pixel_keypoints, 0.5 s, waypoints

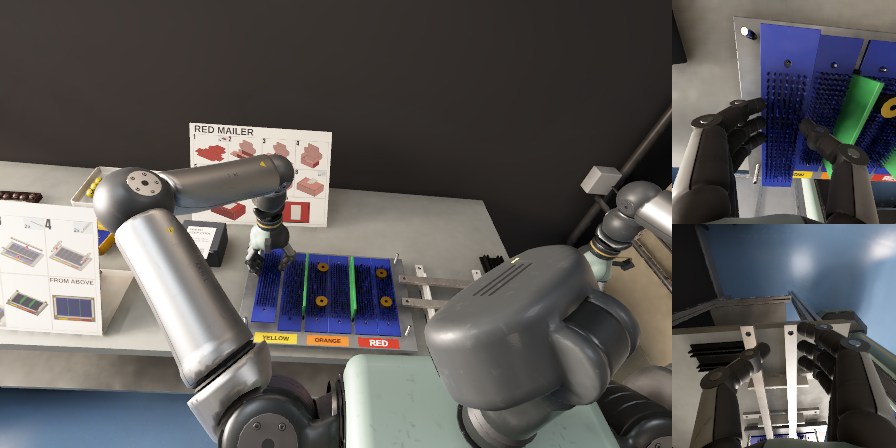R 599 174 953, -12 75 66, 3 66 -75, 31, tips 0 -25 145, 23 24 147, 0 23 147, -23 24 147. L -168 106 956, -10 74 67, 100 6 8, 38, tips 0 27 145, 23 -29 146, 0 -29 146, -23 -29 146. Base. Camera 806, 11 -72 -68

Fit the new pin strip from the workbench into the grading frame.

R755551500725589497733609503t500500500i500500500m500500500r500500500 L434514507443563506427562507t500487496i500508498m500509498r500509498 B500500500
